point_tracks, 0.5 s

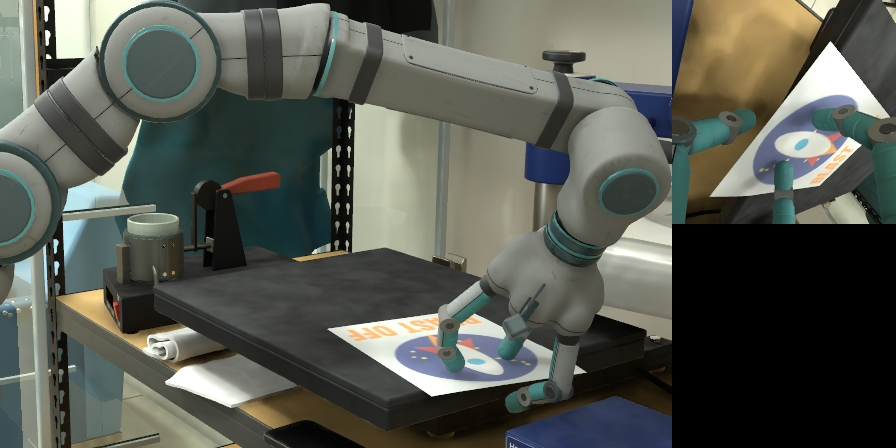R 171 153 1168, -31 73 61, -46 -68 57, 65, tips 0 -43 179, 37 21 179, -37 21 179. Camera 408, 2 -98 -22
0: (542.4, 288.6, 1.094)
1: (516.7, 396.5, 1.143)
2: (473.1, 336.6, 1.192)
3: (0.000, -0.043, 0.179)
4: (0.037, 0.021, 0.179)
5: (-0.037, 0.021, 0.179)

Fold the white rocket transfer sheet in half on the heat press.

0: (537.1, 281.5, 1.088)
1: (505.6, 375.7, 1.150)
2: (485.2, 341.6, 1.180)
3: (0.000, -0.021, 0.179)
4: (0.019, 0.011, 0.179)
5: (-0.017, 0.010, 0.179)
